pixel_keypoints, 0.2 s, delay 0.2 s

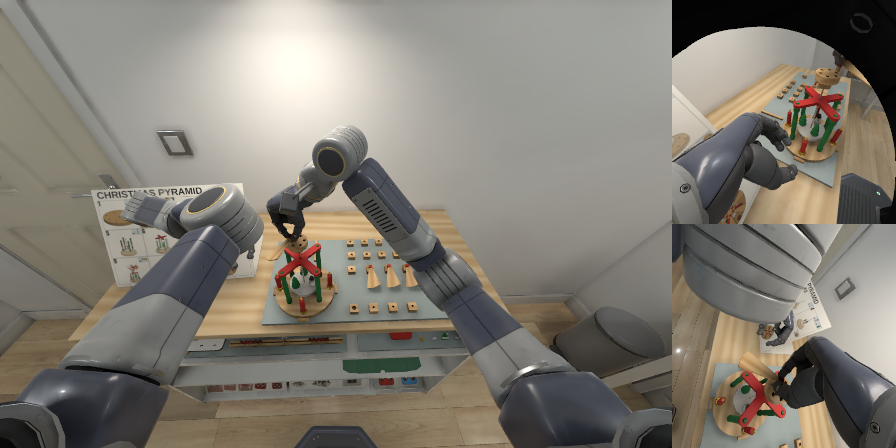R -102 24 499, 0 75 66, -89 -30 34, 0, tips 16 37 123, 16 57 124, 7 45 63, -11 43 56, -22 42 51. L -252 93 597, 44 87 21, -70 48 -53, 28, tips 15 -25 125, 24 -69 125, 7 -68 126, -10 -40 66, -22 -39 60. Base. Camera 622, 0 -74 -67

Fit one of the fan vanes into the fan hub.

R447449507459519506451515506t502514495i502487495r500500500l500500500 L381492500395559496414542503t500500500r500500500l500500499 B500500500
